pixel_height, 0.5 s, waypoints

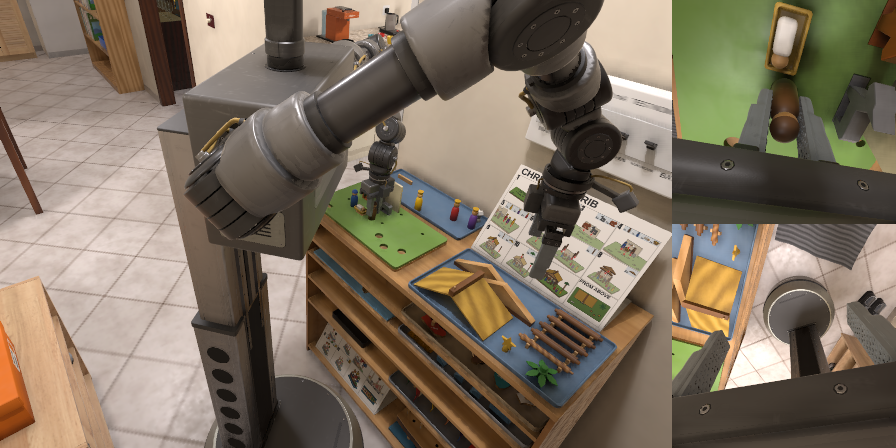R 363 452 556, 0 100 0, -34 0 -94, 110. L 157 809 1175, -6 100 -3, 80 6 60, 23. Base. Camera 862, 2 59 80, 100 -4 0

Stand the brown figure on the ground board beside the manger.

R536248410 L372211048504500494477 B500500500
